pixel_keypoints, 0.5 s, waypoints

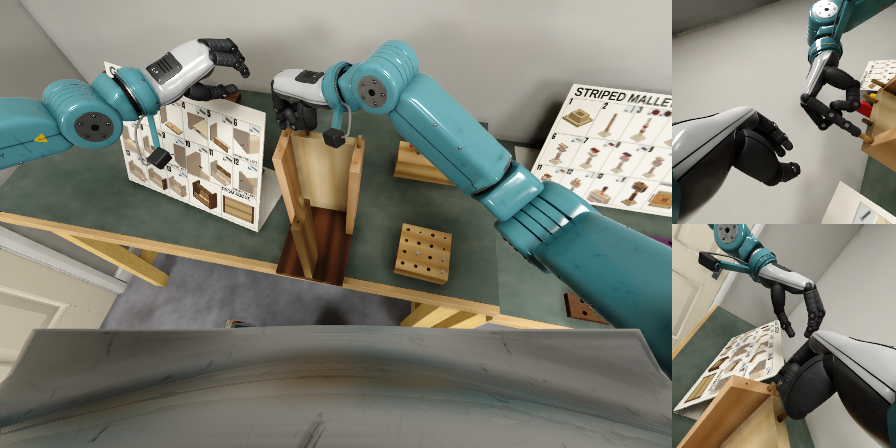R -91 -179 528, -34 32 88, -75 -66 -5, 0, tips 21 45 80, 17 50 125, 6 44 74. L -171 -246 498, 42 -26 87, -62 62 48, 21, tips 15 -29 124, 21 -65 126, 4 -65 126. Base. Head 0 62. Camera 1479, 0 -47 -88

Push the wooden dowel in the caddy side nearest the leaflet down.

R465289541455366533447356534t500500500i500496499m500500500 L336259502393300504406266499t500500500i500500500m500500500 B500500500
